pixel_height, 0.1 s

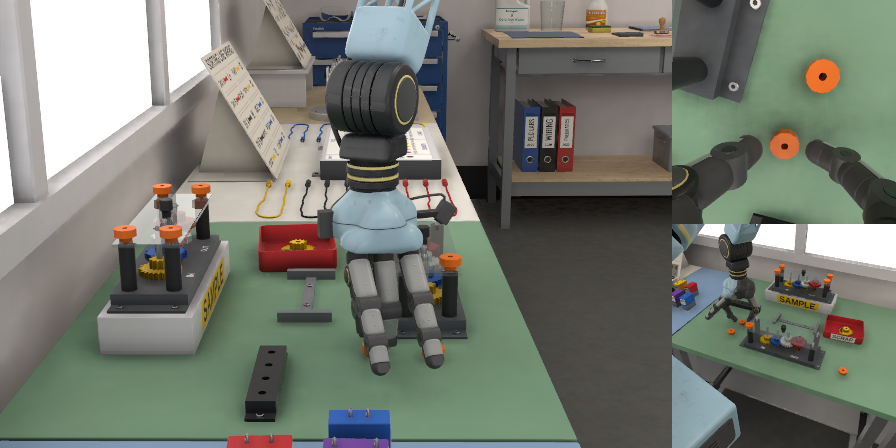R 40 428 1060, 0 100 0, 26 0 -97, 37, tips 0 -31 176, 30 125 157, 0 29 178, -30 124 157. Base. Camera 462, 0 27 96, 100 1 0

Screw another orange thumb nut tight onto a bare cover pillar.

R372335026500500500501t500500500i500499500m500500500r500500500 B500500500
